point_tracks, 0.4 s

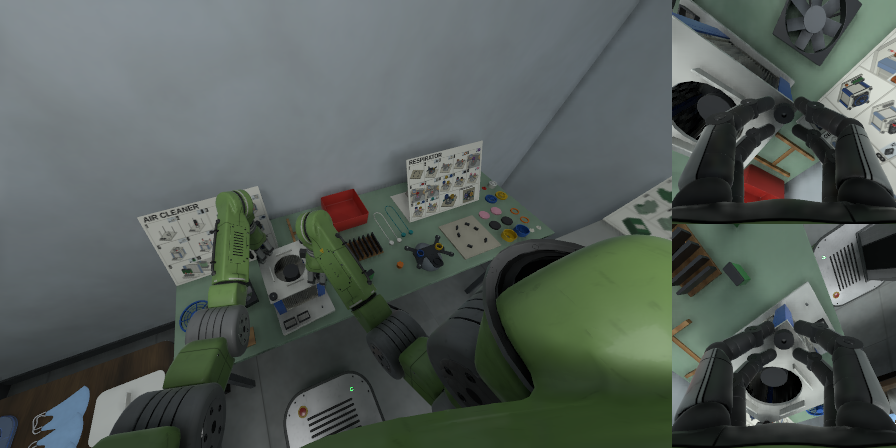R -52 164 768, 0 62 78, -13 78 -62, 20, tips 18 -18 146, 18 19 146, -18 18 147, -18 -17 146. L -268 106 814, 0 62 79, -88 -38 29, 20, tips 19 18 146, 18 -18 146, -18 -18 146, -18 18 147. Base. Head -21 52. Camera 888, 0 -62 -79
0: (317.0, 253.9, 0.674)
1: (320.1, 267.3, 0.780)
2: (318.0, 278.4, 0.756)
3: (0.018, -0.018, 0.146)
4: (0.018, 0.019, 0.146)
5: (-0.018, 0.018, 0.147)
6: (-0.018, -0.017, 0.146)
10: (248.2, 233.4, 0.719)
11: (253.8, 250.9, 0.820)
12: (262.8, 255.7, 0.808)
13: (0.019, 0.018, 0.146)
14: (0.018, -0.018, 0.146)
15: (-0.018, -0.018, 0.146)
16: (-0.018, 0.018, 0.147)
base: (0.000, 0.000, 0.000)
head: (-0.360, 0.901)

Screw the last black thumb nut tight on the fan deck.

0: (317.0, 254.0, 0.675)
1: (315.1, 268.9, 0.777)
2: (323.5, 276.6, 0.760)
3: (0.018, -0.017, 0.146)
4: (0.018, 0.018, 0.146)
5: (-0.018, 0.019, 0.146)
6: (-0.018, -0.018, 0.146)
10: (248.5, 233.6, 0.720)
11: (252.6, 255.6, 0.809)
12: (264.1, 251.5, 0.819)
head: (-0.359, 0.901)
